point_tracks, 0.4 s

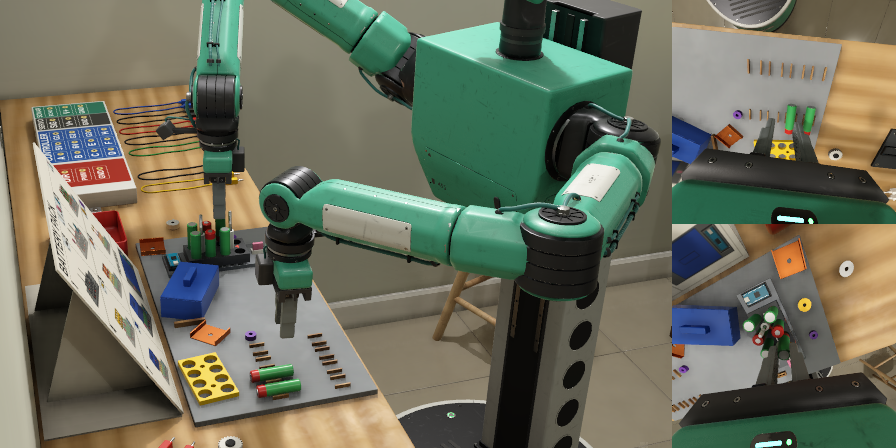R -205 -27 1784, -3 89 46, -7 -46 88, 17. L -75 145 1486, -7 87 49, 24 49 -84, 27. Camera 1767, 3 -89 -46
0: (217.1, 144.8, 1.729)
1: (218.2, 212.3, 1.767)
2: (218.8, 203.0, 1.800)
10: (287.9, 251.5, 1.427)
11: (286.9, 330.8, 1.466)
12: (280.7, 312.6, 1.505)

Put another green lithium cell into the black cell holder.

0: (217.1, 145.6, 1.729)
1: (218.4, 210.9, 1.776)
2: (218.7, 205.8, 1.793)
10: (289.4, 281.2, 1.441)
11: (293.0, 359.8, 1.476)
12: (284.1, 342.2, 1.516)
